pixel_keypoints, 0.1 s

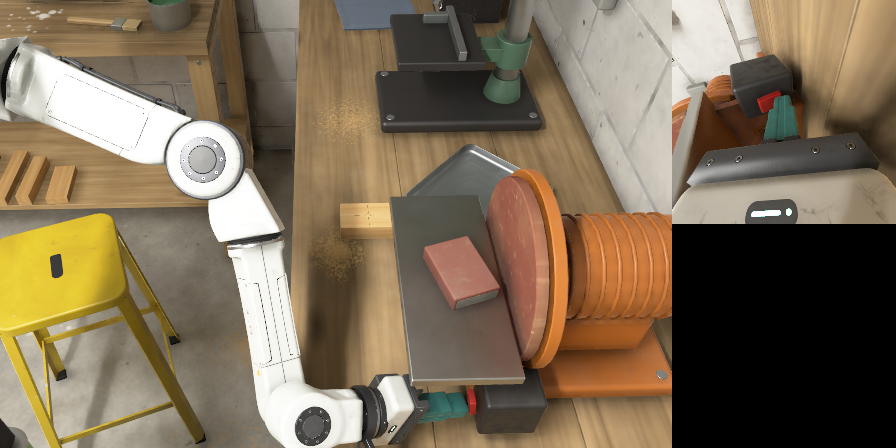R 162 246 856, 91 4 41, -32 71 63, 0. Camera 841, 0 -68 -73

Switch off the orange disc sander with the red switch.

R540778500622760498614775502
